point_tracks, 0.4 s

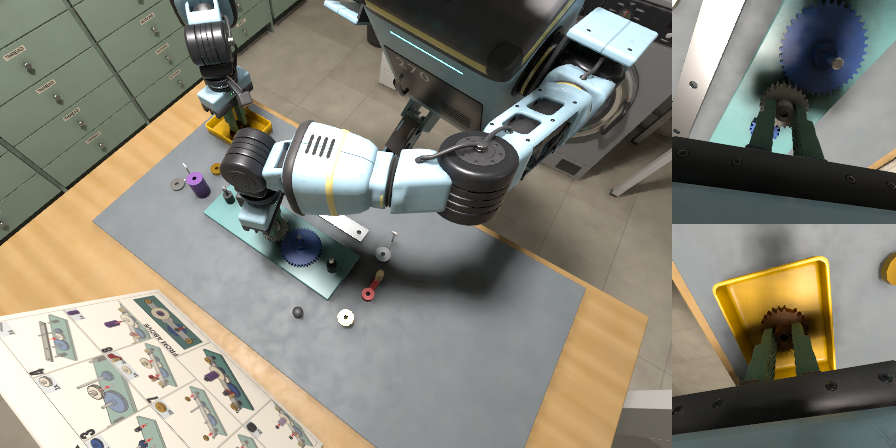R -235 -242 835, 1 45 89, -58 73 -36, 19. L -124 1 695, 0 45 89, -25 87 -43, 19. Base. Camera 676, 0 -45 -89
0: (222.2, 81.4, 0.728)
1: (242.4, 116.9, 0.842)
2: (231.4, 127.1, 0.828)
10: (261.1, 191.8, 0.588)
11: (269.5, 232.2, 0.687)
12: (275.9, 215.4, 0.704)
base: (0.000, 0.000, 0.000)

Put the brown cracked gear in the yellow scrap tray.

0: (222.3, 81.5, 0.728)
1: (241.4, 118.1, 0.841)
2: (232.6, 126.3, 0.830)
10: (261.9, 193.9, 0.594)
11: (270.8, 232.0, 0.695)
12: (275.8, 218.7, 0.708)
